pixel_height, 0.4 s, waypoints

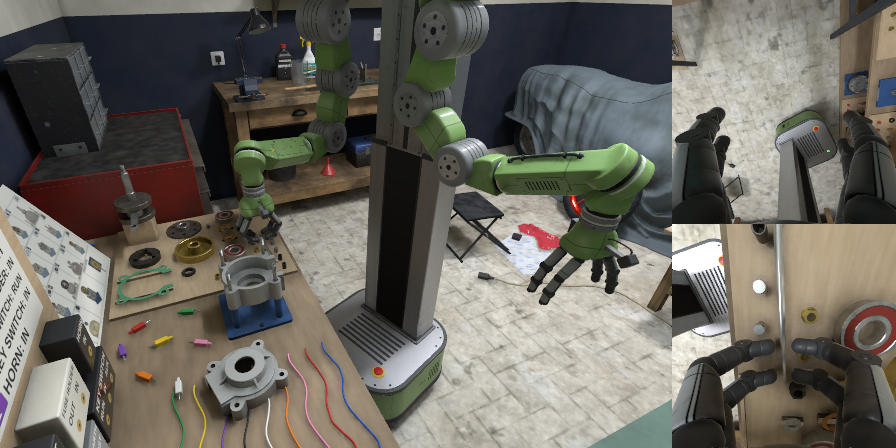R -227 627 942, 0 100 0, -87 0 -49, 15, tips 18 -15 130, 18 15 130, -18 15 130, -18 -16 130. L 470 518 594, 0 100 0, -98 0 -20, 126, tips 18 74 147, 18 -74 147, -18 -74 147, -18 74 147. Base. Camera 645, 0 52 85, 100 1 0

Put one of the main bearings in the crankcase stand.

R258227055500500500501t500500500i500500500m500499500r500499500 L570286127 B500500500
